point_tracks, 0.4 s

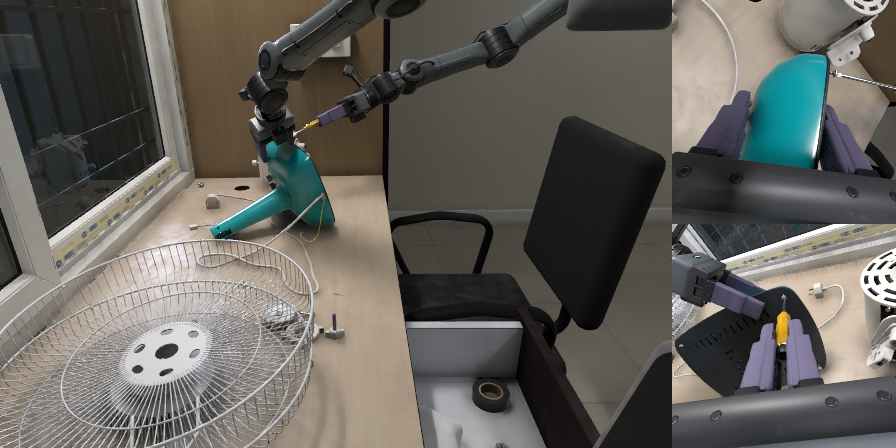R -37 -278 1253, -85 48 -23, -33 -13 93, 12. L -151 -187 1172, -4 44 90, 83 -49 27, 63. Base. Camera 461, -3 -92 -40
0: (358.7, 100.4, 1.281)
1: (323.1, 118.8, 1.238)
2: (319.5, 119.7, 1.268)
10: (270.4, 117.8, 1.064)
11: (288.7, 141.0, 1.183)
12: (260.2, 155.8, 1.161)
base: (0.000, 0.000, 0.000)

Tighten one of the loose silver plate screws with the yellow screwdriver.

0: (358.0, 101.3, 1.279)
1: (321.6, 119.9, 1.242)
2: (319.4, 120.5, 1.261)
10: (271.5, 121.6, 1.064)
11: (283.8, 147.8, 1.178)
12: (268.6, 155.7, 1.166)
